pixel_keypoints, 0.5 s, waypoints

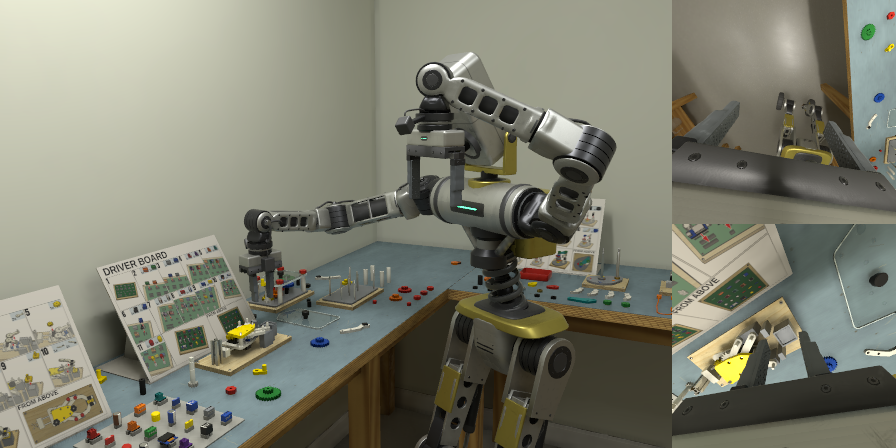R -202 196 1696, 3 98 19, 74 -15 65, 39. L 182 -52 1140, 2 98 19, -50 -15 85, 110. Base. Camera 629, -2 -98 -19

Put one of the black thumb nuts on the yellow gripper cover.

R423532556415591565436590544 B500500500
